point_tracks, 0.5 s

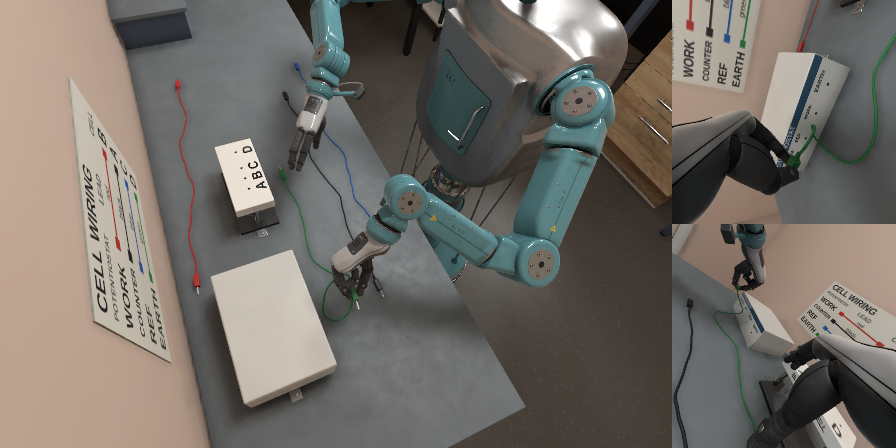R -71 -168 908, -19 74 65, -34 57 -75, 96, tips 15 -12 123, 21 106 124, 4 106 125. L 36 135 743, 10 85 52, 95 -23 19, 0, tips 15 -37 124, 16 -58 125, 6 -45 63. Base. Camera 1711, 6 -50 -87
0: (313.4, 107.6, 0.831)
1: (315.0, 144.1, 0.952)
2: (295.9, 164.7, 0.865)
3: (0.015, -0.012, 0.123)
4: (0.021, 0.106, 0.124)
5: (0.004, 0.106, 0.125)
10: (348.2, 241.1, 0.681)
11: (358.0, 289.4, 0.745)
12: (348.5, 292.1, 0.741)
13: (0.015, -0.037, 0.124)
14: (0.016, -0.058, 0.125)
15: (0.006, -0.045, 0.063)
base: (0.000, 0.000, 0.000)

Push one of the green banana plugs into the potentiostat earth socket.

0: (313.4, 107.5, 0.831)
1: (315.1, 144.0, 0.952)
2: (295.9, 164.7, 0.865)
10: (351.1, 230.5, 0.701)
11: (354.2, 280.3, 0.763)
12: (344.5, 280.9, 0.761)
13: (0.020, -0.068, 0.108)
14: (0.022, -0.029, 0.109)
15: (0.006, -0.045, 0.062)
